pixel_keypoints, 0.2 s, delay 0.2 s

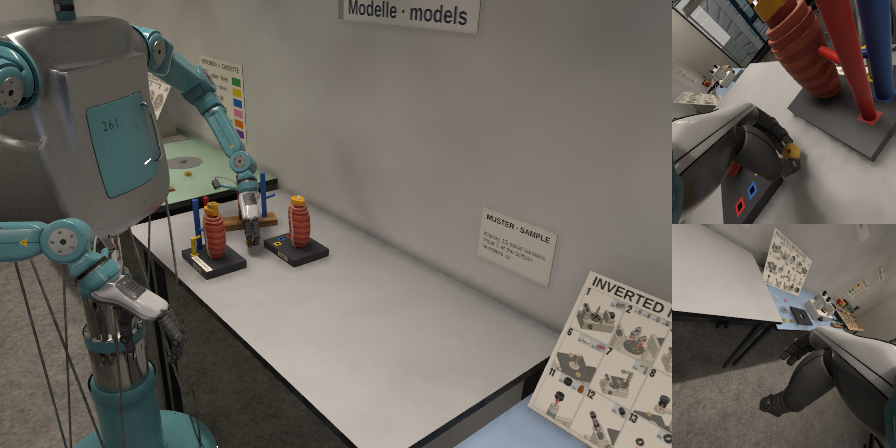R -303 206 943, 1 91 41, 97 9 -23, 65, tips 15 7 125, 21 87 126, 4 87 125. L -246 47 1642, 0 92 40, -36 -37 86, 19, tips 15 -28 124, 21 -64 125, 4 -60 125. Base. Camera 750, 0 -91 -41

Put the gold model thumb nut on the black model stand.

R306590500295679499339690501t500501500i500499500m500500500 L413447492414504488417509496t501495499i499503499m500501500
